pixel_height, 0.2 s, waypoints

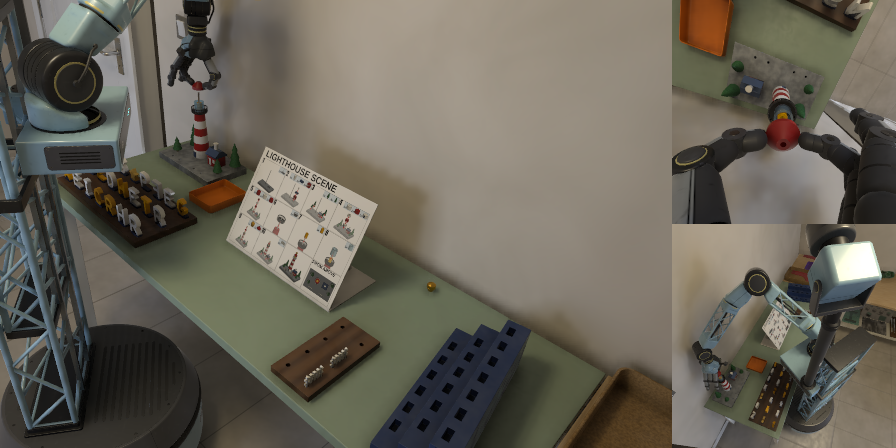R -422 664 1865, -4 100 1, -89 -4 45, 37, tips 0 -33 158, 30 94 176, 0 28 161, -30 98 175. Base. Camera 951, 4 54 84, 100 -8 0

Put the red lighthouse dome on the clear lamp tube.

R197086285500500500485t500505498i500500500m500494497r500500500 B500500500
